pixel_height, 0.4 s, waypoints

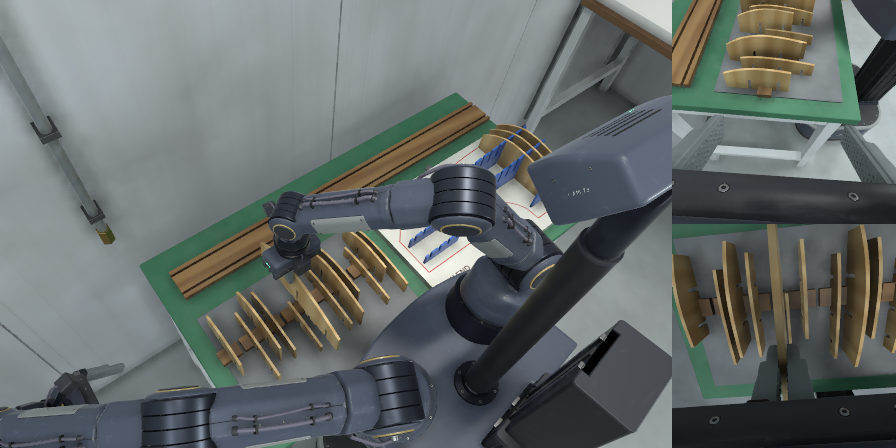R -40 985 527, -1 100 -1, 79 1 61, 6. L -322 980 269, 61 64 46, 61 0 -79, 110. Base. Camera 1191, 5 83 56, 100 -5 0

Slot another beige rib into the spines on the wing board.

R345238212500500499495 L130394210500500500500 B500500500
